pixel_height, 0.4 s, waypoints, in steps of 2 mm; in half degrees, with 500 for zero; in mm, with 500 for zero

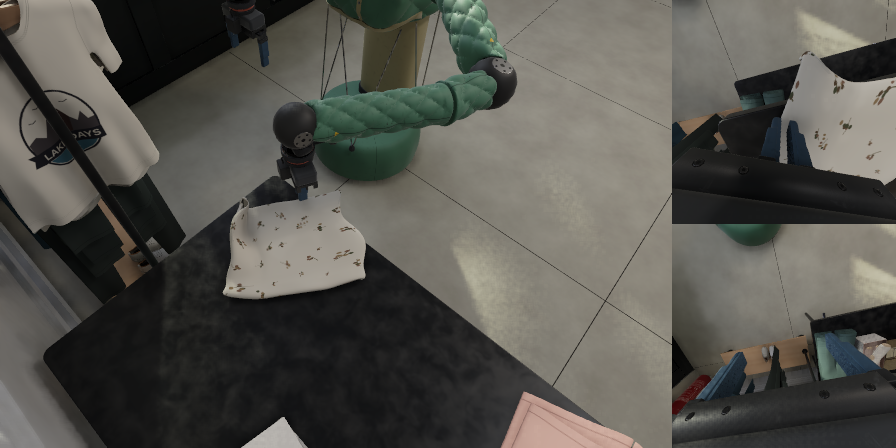R -221 740 1038, 0 100 0, 74 0 -68, 110. L -67 811 618, 0 100 0, 34 0 -94, 10. Camera 1680, 1 84 55, 100 -2 0

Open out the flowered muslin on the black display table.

R249051470500500500500 L298188439500469500521
